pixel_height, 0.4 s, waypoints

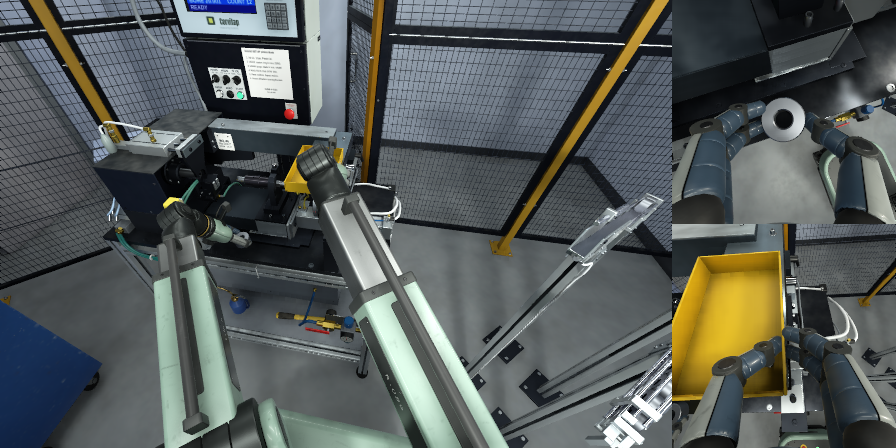R -4 452 635, 13 66 74, 98 0 -18, 0, tips 0 -8 144, 12 6 146, -12 6 146. L -294 643 587, 29 82 49, 85 2 -53, 39, tips 0 29 145, 12 -28 147, -12 -28 146. Camera 718, 0 70 71, 100 0 0

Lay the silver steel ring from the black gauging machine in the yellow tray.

R334177266500500500500t500528482i500477487m500476486 L240199215500519500485t500467486i500526491m500525491
